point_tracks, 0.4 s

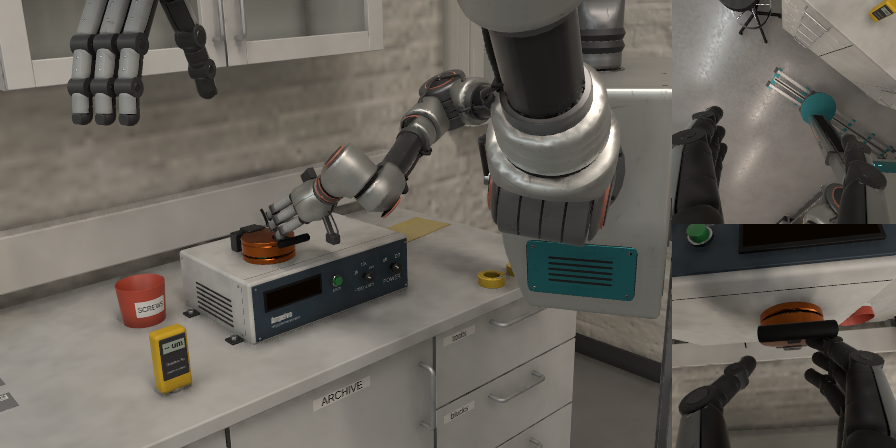R -88 -3 1475, -48 40 78, -78 21 -58, 63, tips 0 -41 145, 23 32 147, 0 39 146, -23 31 147. L -155 -115 646, 5 95 29, 38 -29 88, 126, tips 0 76 145, 23 -74 147, 0 -74 147, -23 -74 147. Base. Camera 639, -5 -95 -29
0: (318.4, 196.2, 1.381)
1: (307.5, 217.3, 1.499)
2: (273.8, 226.0, 1.450)
3: (0.000, -0.041, 0.145)
4: (0.023, 0.032, 0.147)
5: (0.000, 0.039, 0.146)
6: (-0.023, 0.031, 0.147)
10: (141.8, -53.8, 0.611)
11: (203.8, 81.7, 0.710)
12: (104.3, 103.9, 0.582)
13: (0.000, 0.076, 0.145)
14: (0.023, -0.074, 0.147)
15: (0.000, -0.074, 0.147)
16: (-0.023, -0.074, 0.147)
base: (0.000, 0.000, 0.000)

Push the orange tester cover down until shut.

0: (318.8, 202.9, 1.384)
1: (307.8, 222.9, 1.503)
2: (274.1, 231.9, 1.454)
4: (0.023, 0.032, 0.146)
6: (-0.023, 0.030, 0.147)
